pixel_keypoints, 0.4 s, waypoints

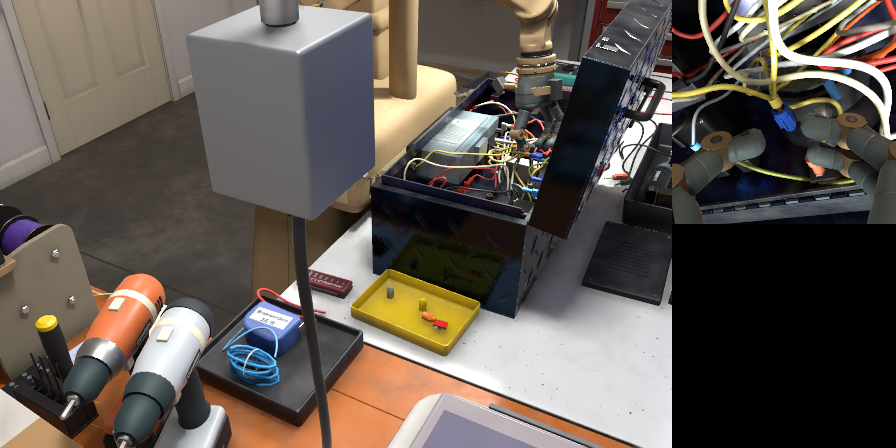R 330 -121 1066, 13 93 34, 81 -30 51, 21, tips 0 -18 108, 10 16 109, -10 19 109. Camera 647, -5 -84 -54

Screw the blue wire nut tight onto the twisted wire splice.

R682272475687382493702367486t500501500i500500500m500498501
